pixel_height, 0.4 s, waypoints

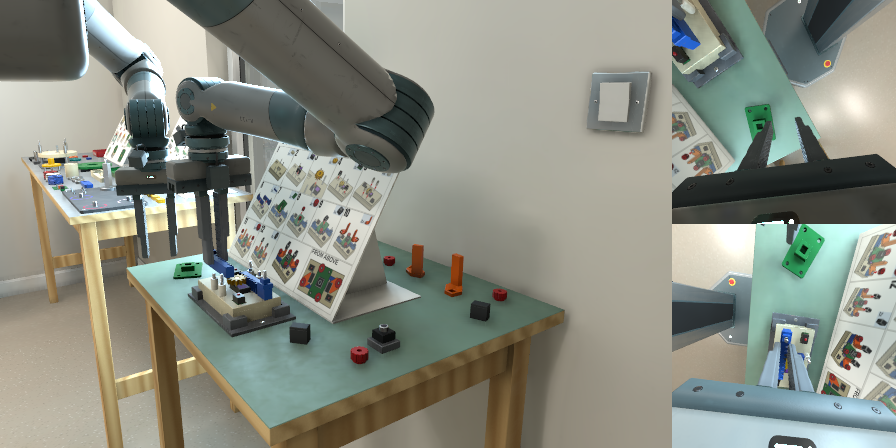R -208 280 855, 0 100 0, 82 0 57, 14. L -354 316 998, 0 100 0, -98 0 -21, 42. Base. Camera 367, 0 25 97, 100 0 0

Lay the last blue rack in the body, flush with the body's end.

R215256085500500500495 L159249051 B500500500
